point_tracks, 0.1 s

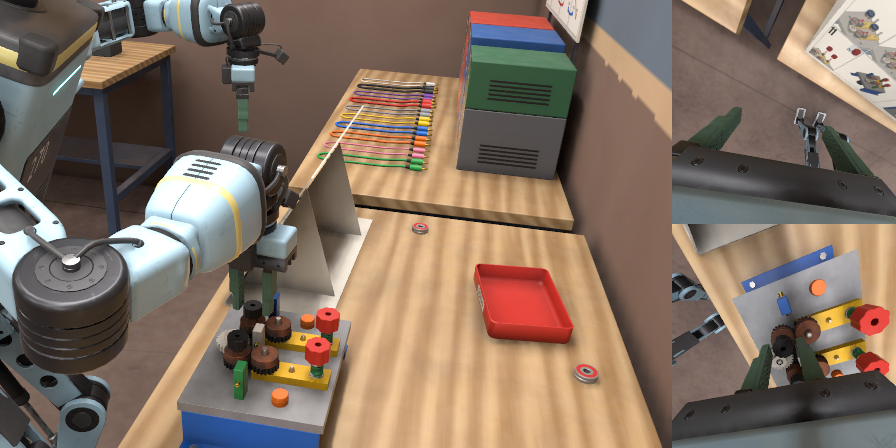R -117 111 929, -5 89 45, 96 17 -23, 34. L -203 -234 1441, -6 89 45, 12 45 -89, 110. Base. Camera 654, 6 -89 -45
0: (251.8, 226.2, 0.875)
1: (234.6, 297.8, 0.935)
2: (269.9, 305.3, 0.923)
10: (242.2, 62.0, 1.387)
11: (242.4, 126.1, 1.383)
12: (242.8, 108.0, 1.498)
base: (0.000, 0.000, 0.000)

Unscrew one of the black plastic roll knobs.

0: (251.8, 226.0, 0.876)
1: (239.6, 293.9, 0.945)
2: (265.0, 309.2, 0.913)
10: (242.2, 61.9, 1.387)
11: (242.4, 126.1, 1.383)
12: (242.8, 108.0, 1.498)
